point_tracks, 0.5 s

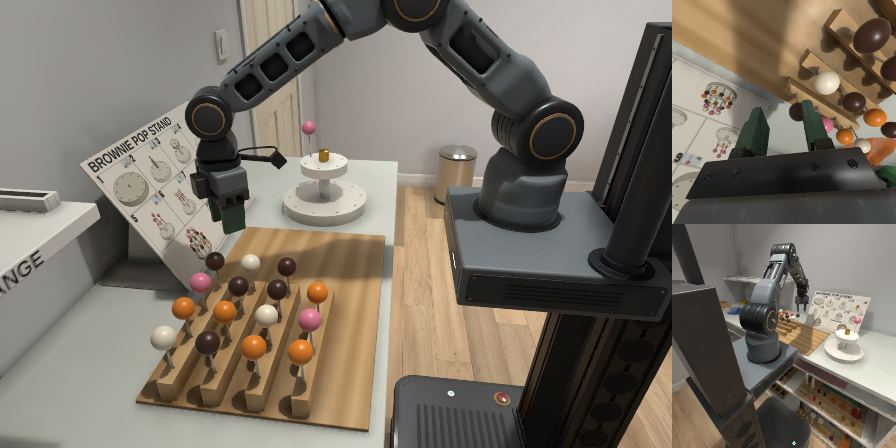R -191 -9 755, 1 86 50, 58 41 -70, 42. Base. Camera 539, -1 -86 -50
0: (217.0, 153.5, 0.695)
1: (220.0, 210.9, 0.777)
2: (234.3, 225.0, 0.733)
base: (0.000, 0.000, 0.000)

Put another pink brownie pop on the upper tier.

0: (183.2, 190.9, 0.624)
1: (190.1, 250.0, 0.706)
2: (203.9, 268.2, 0.662)
